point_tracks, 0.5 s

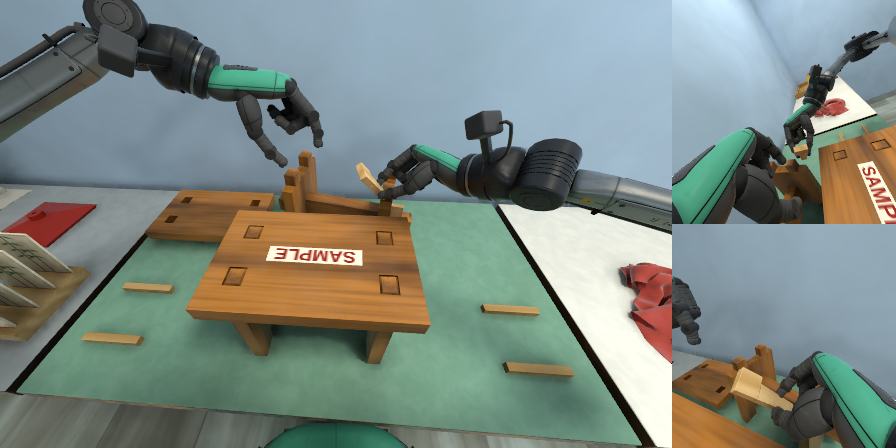R 86 -65 432, -71 42 57, -3 -82 57, 3, tips 15 34 124, 19 59 126, 7 45 63, -10 43 56, -22 42 51. L -57 -114 361, 40 69 60, -89 45 8, 29, tips 15 -16 125, 15 -77 125, 6 -43 74, -10 -40 66, -22 -39 60. Base. Head 0 39. Camera 1330, 0 -71 -70
0: (446.7, 147.5, 0.364)
1: (383.2, 191.8, 0.426)
2: (381.5, 182.5, 0.439)
3: (0.015, 0.034, 0.124)
4: (0.019, 0.059, 0.126)
5: (0.007, 0.045, 0.063)
6: (-0.010, 0.043, 0.056)
7: (-0.022, 0.042, 0.051)
10: (248.4, 60.9, 0.289)
11: (283.3, 155.5, 0.363)
12: (311.8, 140.2, 0.359)
13: (0.015, -0.016, 0.125)
14: (0.015, -0.077, 0.125)
15: (0.006, -0.043, 0.074)
16: (-0.010, -0.040, 0.066)
17: (-0.022, -0.039, 0.060)
base: (0.000, 0.000, 0.000)
head: (0.000, 0.682)

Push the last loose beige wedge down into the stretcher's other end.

0: (408.3, 148.9, 0.370)
1: (344.3, 187.5, 0.416)
2: (342.3, 178.4, 0.425)
3: (0.021, 0.054, 0.117)
4: (0.020, 0.039, 0.117)
6: (-0.010, 0.042, 0.056)
7: (-0.021, 0.041, 0.051)
10: (269.1, 56.1, 0.285)
11: (301.1, 150.7, 0.365)
12: (330.4, 137.0, 0.353)
13: (0.015, -0.017, 0.124)
14: (0.015, -0.078, 0.125)
17: (-0.021, -0.038, 0.059)
